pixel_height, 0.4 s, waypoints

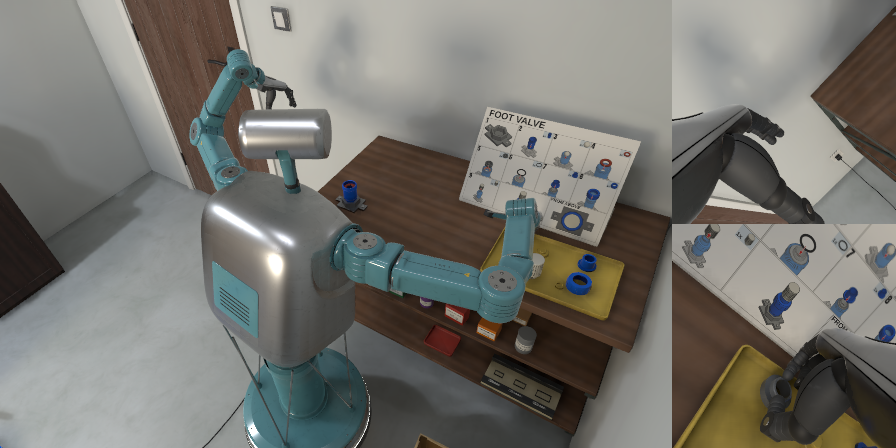R 455 986 967, 4 100 4, 68 -6 73, 13, tips 17 25 106, 18 64 108, 6 43 74. L -256 738 1388, 0 100 0, -66 0 -75, 96, tips 15 12 123, 21 -106 124, 4 -106 125. Base. Camera 999, -7 67 74, 100 10 0

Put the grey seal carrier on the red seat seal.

R526229043500500500487t500505499i500495499m500500495
